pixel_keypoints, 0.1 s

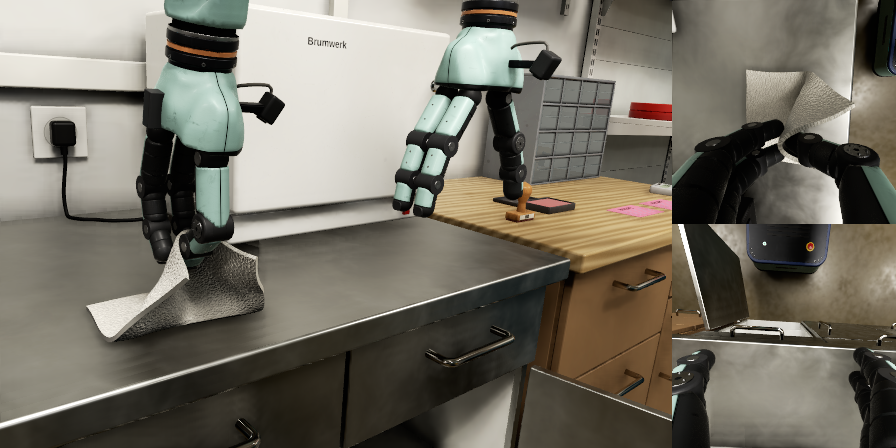R 153 -40 656, -6 97 24, -77 11 -62, 152, tips 0 -92 177, 15 90 178, -15 90 178. L -150 22 556, -19 90 39, 61 42 -67, 0, tips 0 12 175, 15 -9 177, -15 -9 176. Camera 247, 6 -97 -24

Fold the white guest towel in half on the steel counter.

R643288500673440500579456500 L341364554341543533333533534t500494498i500503499m500503499
